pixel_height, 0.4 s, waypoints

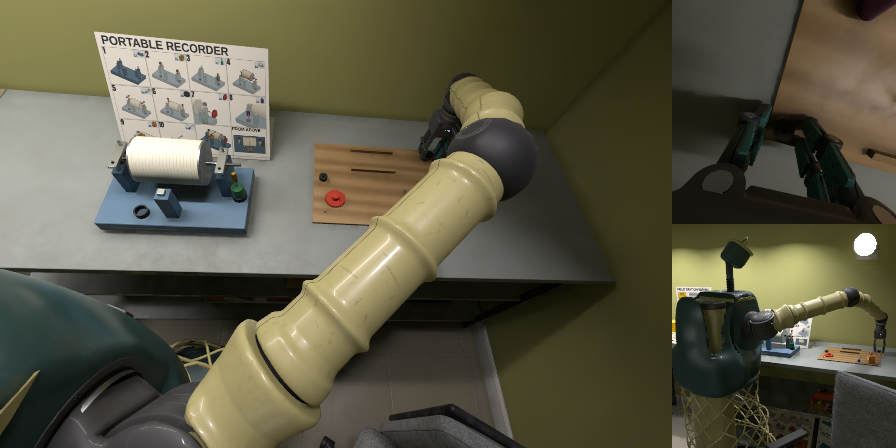R 395 720 712, 0 100 0, -100 0 -2, 43. Base. Camera 752, 10 86 50, 99 -11 0

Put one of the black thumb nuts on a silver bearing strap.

R430151032500500500460 B500500500
